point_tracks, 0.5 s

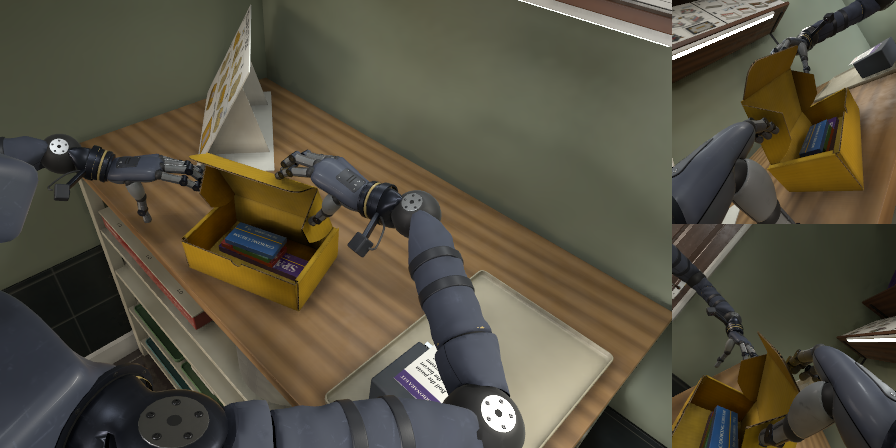R -63 -46 905, -60 24 77, -55 -82 -17, 83, tips 15 0 126, 20 97 126, 4 99 125, -13 95 122, -27 95 106. L -314 -38 1038, 50 63 59, -86 41 30, 96, tips 15 24 116, 21 -118 117, 4 -119 118, -12 -119 114, -28 -114 95. Base. Camera 1653, 3 -75 -66
0: (340.7, 175.1, 0.813)
1: (315.1, 221.1, 0.914)
2: (281.6, 171.3, 0.896)
3: (0.015, 0.000, 0.126)
4: (0.020, 0.097, 0.126)
5: (0.004, 0.099, 0.125)
6: (-0.013, 0.095, 0.122)
7: (-0.027, 0.095, 0.106)
10: (130.6, 161.1, 0.968)
11: (152.8, 216.1, 1.055)
12: (198.4, 191.4, 1.021)
13: (0.015, 0.024, 0.116)
14: (0.021, -0.118, 0.117)
15: (0.004, -0.119, 0.118)
16: (-0.012, -0.119, 0.114)
17: (-0.028, -0.114, 0.095)
base: (0.000, 0.000, 0.000)

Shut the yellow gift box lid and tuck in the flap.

0: (339.8, 176.3, 0.814)
1: (313.8, 221.5, 0.914)
2: (281.6, 175.0, 0.898)
3: (0.015, 0.003, 0.126)
4: (0.021, 0.092, 0.127)
5: (0.004, 0.097, 0.125)
6: (-0.013, 0.094, 0.122)
7: (-0.027, 0.094, 0.107)
10: (130.0, 162.8, 0.967)
11: (152.2, 217.7, 1.055)
12: (197.8, 193.1, 1.021)
15: (0.004, -0.118, 0.118)
16: (-0.012, -0.120, 0.113)
17: (-0.028, -0.115, 0.094)
